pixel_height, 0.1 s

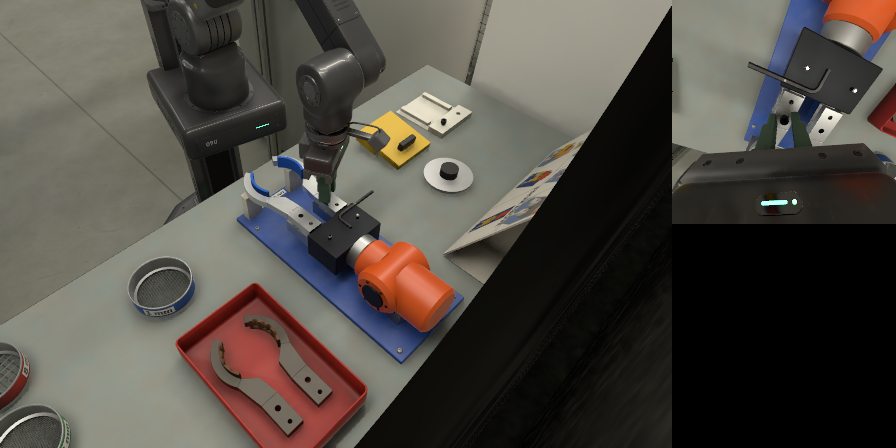R -5 622 612, 0 100 0, -29 0 -96, 20. Base. Camera 723, 1 76 65, 100 -2 0

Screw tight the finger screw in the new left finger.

R326190100500449500500
